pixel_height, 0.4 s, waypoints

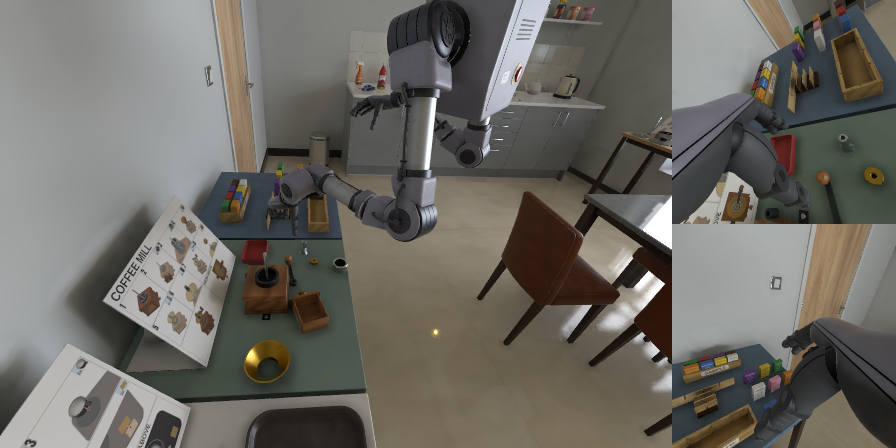R 131 349 1250, -54 82 -19, -65 -27 71, 96, tips 15 -12 123, 26 105 124, 5 106 125, -16 106 122, -40 102 103. L -123 578 813, 0 100 0, 53 0 -85, 86, tips 15 4 124, 25 -95 127, 5 -98 125, -11 -40 66, -27 -38 59. Base. Camera 759, 4 57 82, 100 -6 0

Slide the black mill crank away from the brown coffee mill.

R362119409500500500500 L287242100500500501471t500482500i499510498m500518500r500500501l500500500 B500500500
